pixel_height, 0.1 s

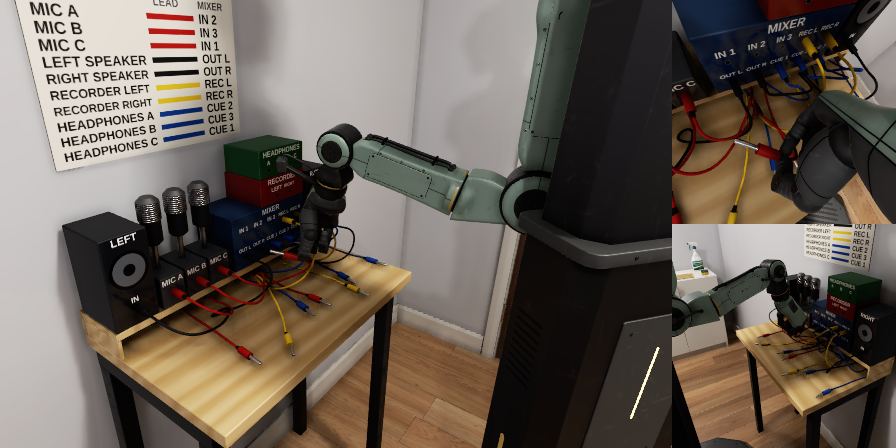R -63 427 795, -22 88 -43, -5 43 90, 0, tips 22 45 129, 25 65 131, 8 53 82, -13 49 73. Base. Camera 539, 1 39 92, 100 -2 0

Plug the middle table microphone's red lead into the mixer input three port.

R301254119496535505500t501504498i501496497m500500500r500500500 B500500500
